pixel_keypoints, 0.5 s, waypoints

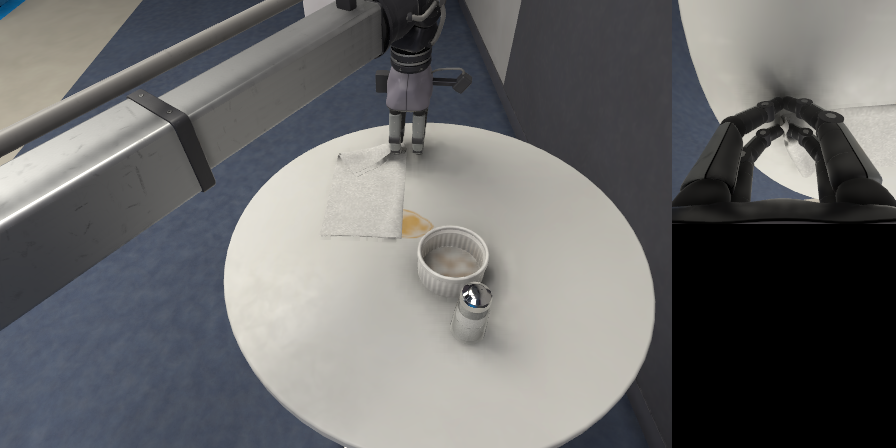R 127 -140 748, 10 66 74, -23 74 -63, 0, tips 18 -6 147, 18 5 148, -18 8 148, -18 -8 147. Camera 492, -10 -67 -74

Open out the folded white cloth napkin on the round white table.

R574284506573363518570389493t500483500i500518498m500516499r500483499
